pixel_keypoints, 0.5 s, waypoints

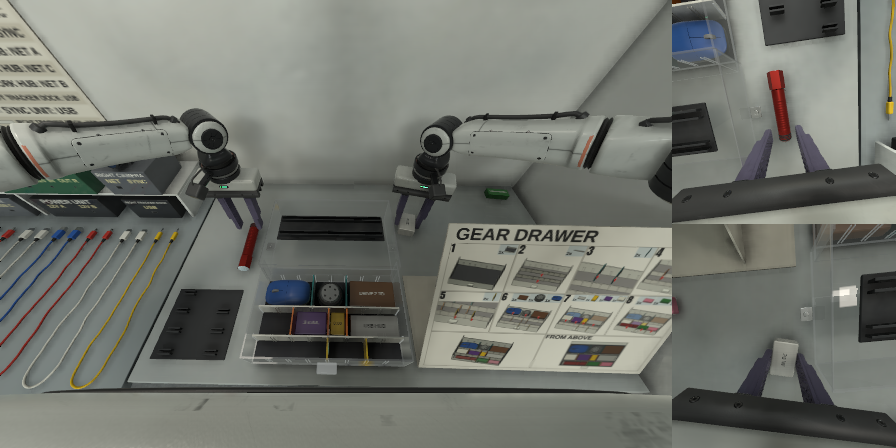R 201 -7 630, 0 61 79, -97 -20 15, 44. L -230 -2 594, 0 62 79, -100 0 0, 42. Base. Head 0 52. Camera 519, 0 -62 -79

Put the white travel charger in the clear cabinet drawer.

R586437466583490472562484471 E501500
